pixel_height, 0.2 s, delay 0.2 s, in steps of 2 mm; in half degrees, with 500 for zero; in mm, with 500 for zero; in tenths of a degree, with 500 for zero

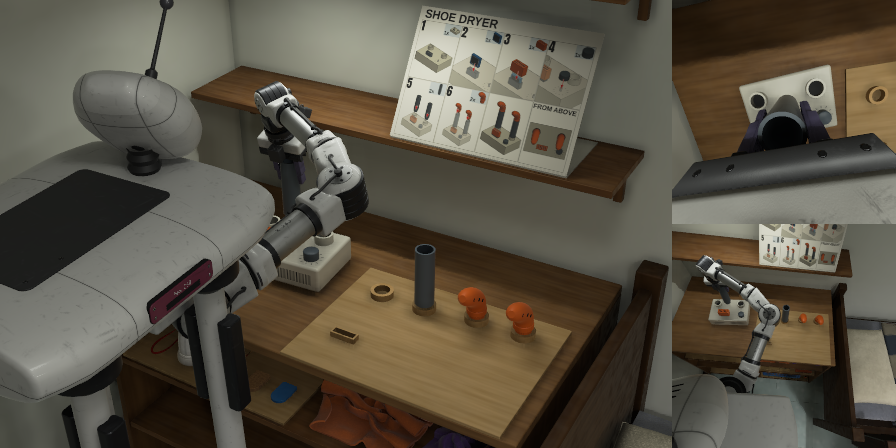R -139 1006 1947, 12 97 22, 88 0 -48, 44. Base. Camera 2064, -2 51 86, 100 3 0

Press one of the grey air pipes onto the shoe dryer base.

R270174520501500500490
